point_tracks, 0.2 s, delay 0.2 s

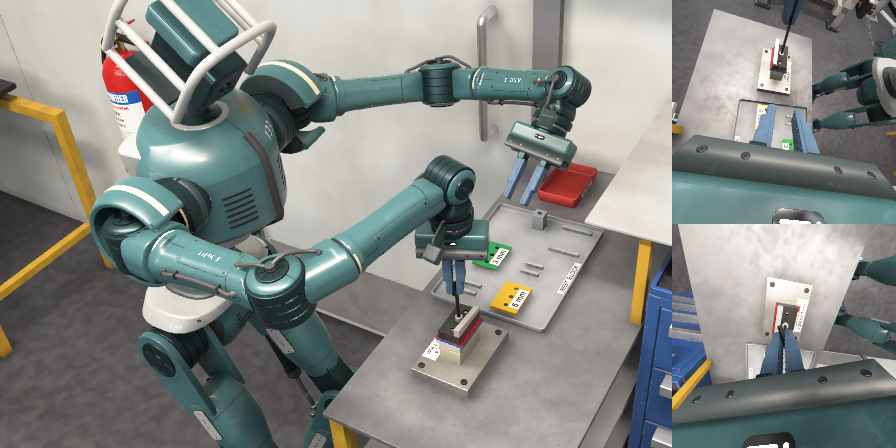R 193 99 1371, 13 79 60, -97 -2 24, 5. L 321 -50 1490, -42 91 6, -77 -39 51, 24. Base. Camera 1117, -12 -79 -60
0: (450.7, 226.2, 1.299)
1: (461.8, 284.5, 1.368)
2: (446.2, 283.8, 1.374)
10: (545.8, 132.4, 1.482)
11: (505.7, 189.9, 1.501)
12: (527.4, 199.1, 1.479)
base: (0.000, 0.000, 0.000)

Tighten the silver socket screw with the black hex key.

0: (442.9, 223.3, 1.309)
1: (448.9, 284.9, 1.373)
2: (442.9, 278.0, 1.388)
10: (545.8, 132.4, 1.482)
11: (505.6, 189.9, 1.501)
12: (527.3, 199.1, 1.478)
